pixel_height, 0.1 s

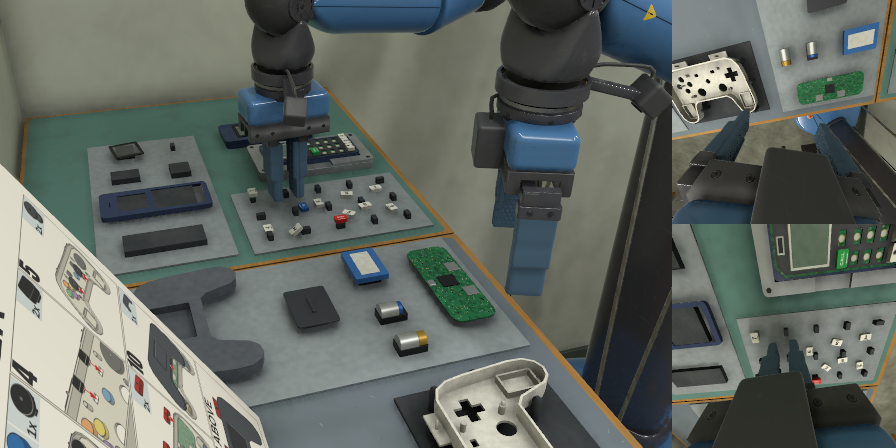R -56 422 790, 0 100 0, 92 0 38, 16. L 158 338 532, 0 100 0, 8 0 100, 94. Camera 448, 1 51 86, 100 -1 0

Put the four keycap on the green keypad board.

R286188022499500500500 L516243110
